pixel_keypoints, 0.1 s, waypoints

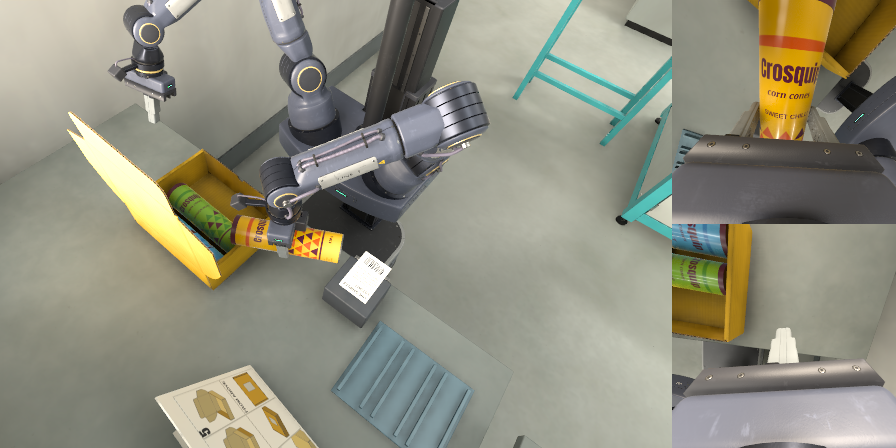R -465 -273 1015, -21 70 68, -91 -40 13, 0. L -108 31 884, -6 46 89, 16 -87 46, 66. Base. Camera 927, 11 -52 -84

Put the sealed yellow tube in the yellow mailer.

R314272500322342500315337500 L429454521440475516429518523 B500500500
